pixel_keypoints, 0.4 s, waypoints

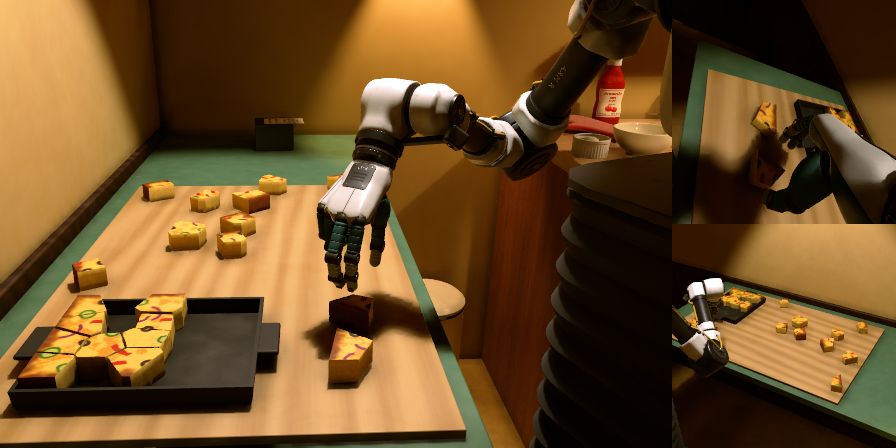R 33 58 814, -1 93 36, -51 30 -80, 64, tips 15 7 124, 24 86 125, 6 86 125, -10 40 66, -21 39 60. Base. Camera 439, 1 -93 -36

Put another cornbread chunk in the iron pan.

R520484519532594512504626524t500508500i500497500m500497500r500500500l501500499 B500500500
